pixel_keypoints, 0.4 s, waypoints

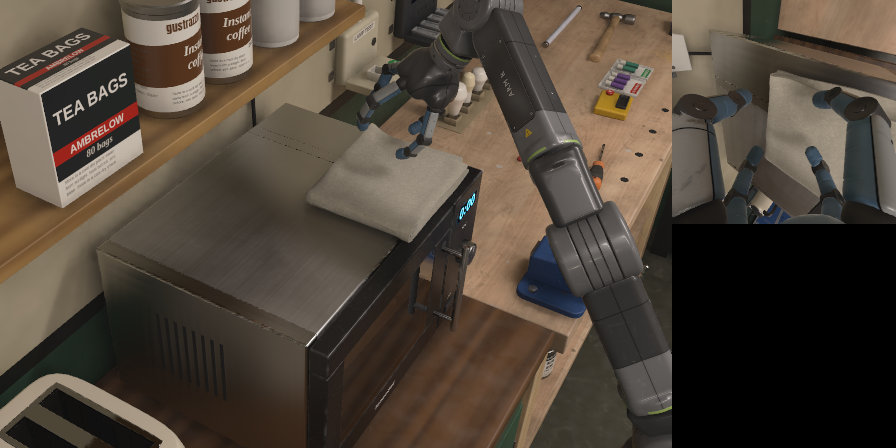R 85 -156 1379, -50 57 65, 36 82 -45, 95, tips 0 -58 146, 54 0 147, 0 52 147, -51 0 146. Camera 1093, 3 -78 -62

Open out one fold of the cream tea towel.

R603271507558305513569378515t500511500i491500500m500491500r508500500
